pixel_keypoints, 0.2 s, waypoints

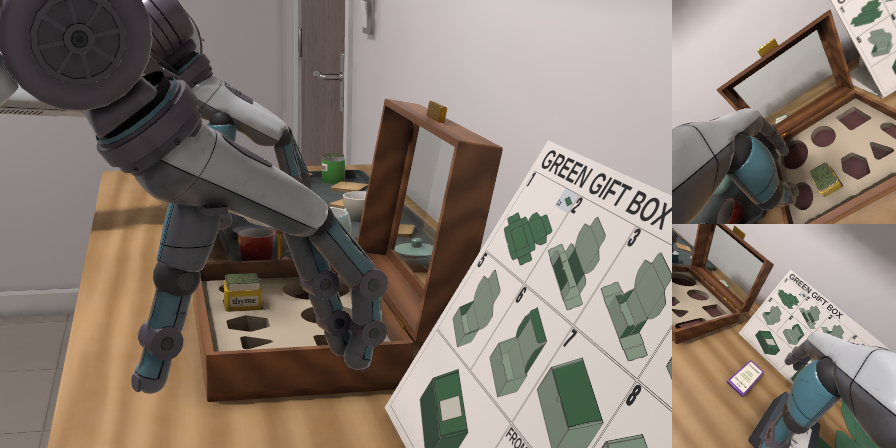R -56 88 679, -1 97 26, 91 -10 41, 119, tips 21 -14 152, 30 130 154, 6 130 155. L -102 -13 1202, 0 97 24, -99 4 -17, 48, tips 21 -24 153, 30 -92 155, 6 -92 154. Base. Camera 423, 1 -97 -26

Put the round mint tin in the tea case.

R416434501319711500508666500t500500500m500500500 L422328539399470539448467538t500500500i500500500m500500500 B500500500
